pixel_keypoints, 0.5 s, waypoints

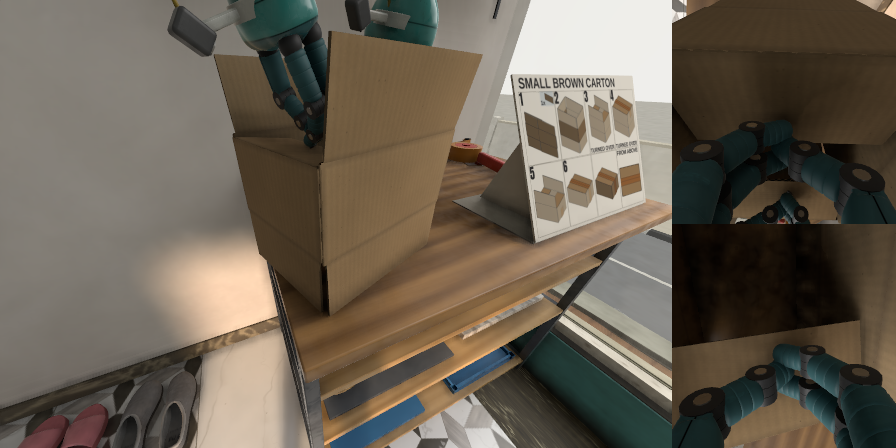R 58 -152 347, -16 73 67, -65 -59 48, 0, tips 0 -1 142, 12 0 144, -12 -1 144. L -25 -110 274, 28 65 71, -67 -39 63, 0, tips 0 0 143, 12 -2 143, -12 -1 145. Base. Head -3 32. Camera 257, 0 -85 -53

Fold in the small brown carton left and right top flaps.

R568216552545366540536359539t500520486i500483491m500484491 L436198562476379542486383543t500480486i500514493m500518490 B500500500
